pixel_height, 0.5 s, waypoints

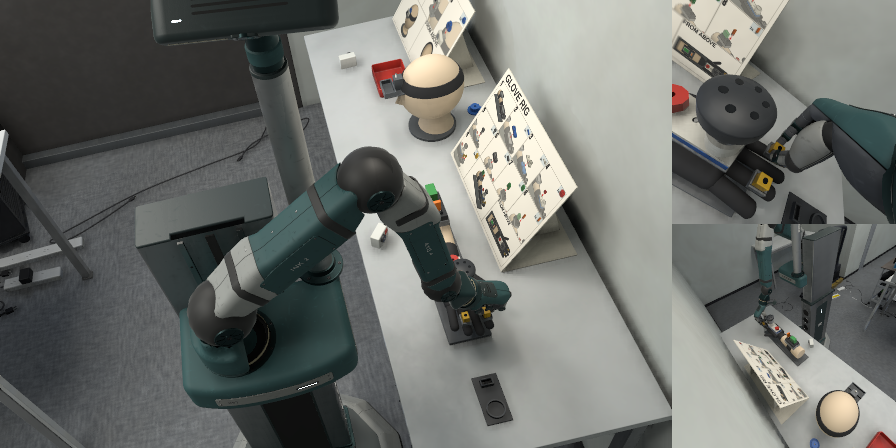R 164 1273 754, -3 99 10, 98 1 17, 3, tips 15 33 124, 16 57 125, 7 45 63. Base. Camera 1383, -10 78 62, 99 13 0

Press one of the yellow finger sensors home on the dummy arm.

R486309106500500500497t502514496i503486494m500500500 B500500500
